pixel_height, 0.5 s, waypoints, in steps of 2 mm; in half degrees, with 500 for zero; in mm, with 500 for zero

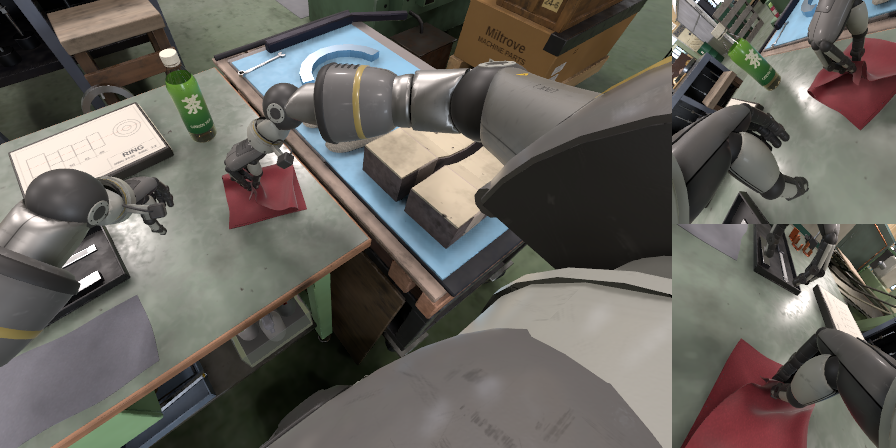R -179 509 421, 0 100 0, -99 0 -11, 0, tips 10 30 105, 15 41 105, 4 41 105, -10 38 102, -23 39 92. L -308 467 319, 0 100 1, 14 1 -99, 46, tips 13 -10 104, 18 -68 105, 3 -69 105, -10 -69 102, -23 -71 92. Camera 1308, 0 84 54, 100 0 0

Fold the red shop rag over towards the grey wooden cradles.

R266168399500533500501t505521492i502488495m500495497r500501500l500500500 L220196401500477500501t500500500i500500500m500500500l500500500
